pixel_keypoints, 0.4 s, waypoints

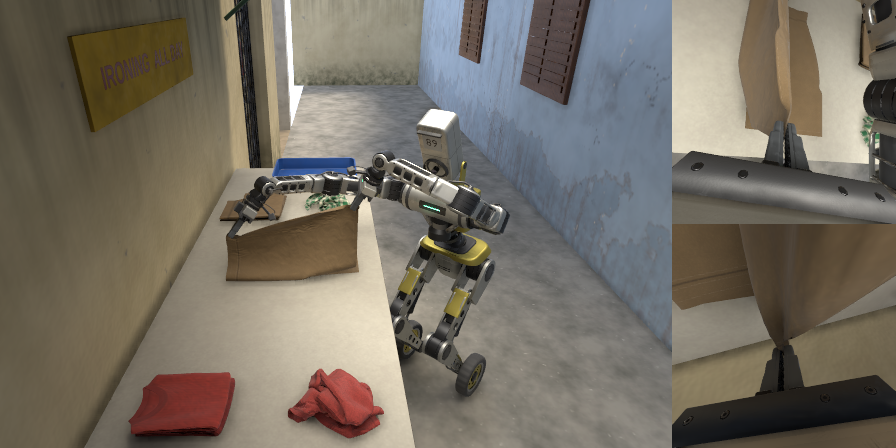R -375 36 1639, -58 82 3, 28 23 -93, 4. L 65 -64 1626, -45 69 56, 5 -61 79, 4. Base. Camera 923, -1 -89 -45

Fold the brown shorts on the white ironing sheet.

R416475517397513522398518517 L530439534516474532516477537 B500500500
